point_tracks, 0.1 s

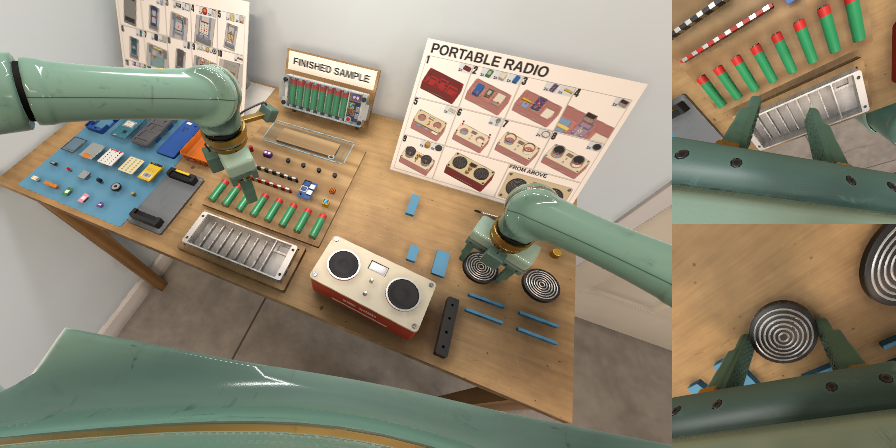R 309 89 678, 0 52 85, 77 54 -34, 71. L -178 -75 632, 0 52 86, 47 75 -45, 50. Base. Camera 638, 0 -53 -85
0: (506.3, 237.6, 0.575)
1: (461.4, 252.8, 0.693)
2: (500.9, 278.0, 0.662)
10: (227.4, 140.3, 0.529)
11: (251.1, 197.9, 0.616)
12: (238.7, 172.9, 0.648)
base: (0.000, 0.000, 0.000)

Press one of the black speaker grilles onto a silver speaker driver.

0: (506.2, 237.6, 0.576)
1: (463.4, 254.1, 0.692)
2: (498.6, 276.5, 0.664)
10: (227.4, 140.3, 0.529)
11: (251.1, 198.0, 0.616)
12: (238.7, 173.0, 0.648)
